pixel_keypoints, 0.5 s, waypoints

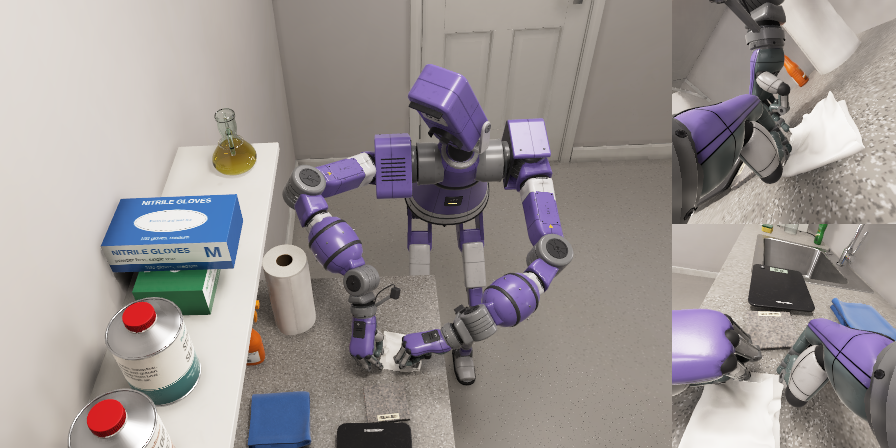R 110 348 1554, 40 71 58, -41 70 -58, 0, tips 21 44 80, 17 52 126, 6 44 74, -10 41 67. L 166 353 1554, -39 78 49, 91 25 33, 0, tips 21 -44 80, 17 -46 124, 6 -44 74, -10 -40 66. Camera 1342, -7 -73 -68

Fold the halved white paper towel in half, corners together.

R535643509553691501550700499t500500500i501497499m500500500r500500500 L587659500569710500562708500t501500500i500499500m500500501r500500500
